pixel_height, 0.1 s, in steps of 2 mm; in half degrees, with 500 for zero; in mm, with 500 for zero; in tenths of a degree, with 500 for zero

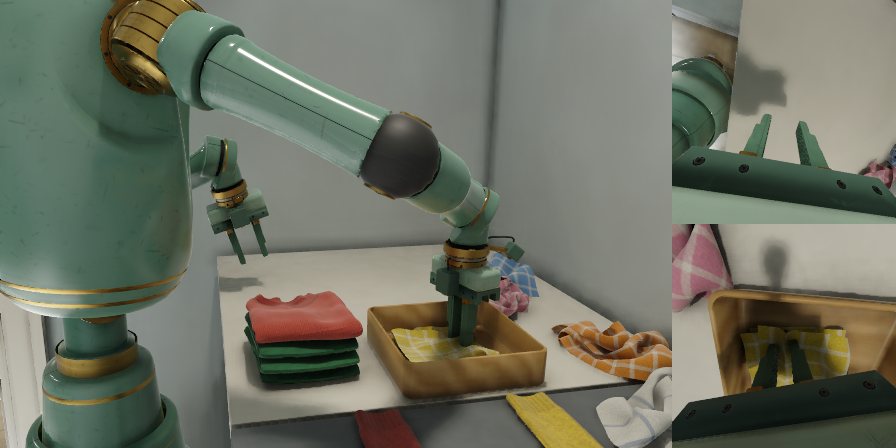R 201 400 903, -1 100 1, 50 1 -87, 18. L -166 349 1179, 27 95 16, 93 -30 22, 36. Base. Camera 1222, 0 24 97, 100 -1 0

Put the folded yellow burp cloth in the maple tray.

R458334410500500500517 L252253436
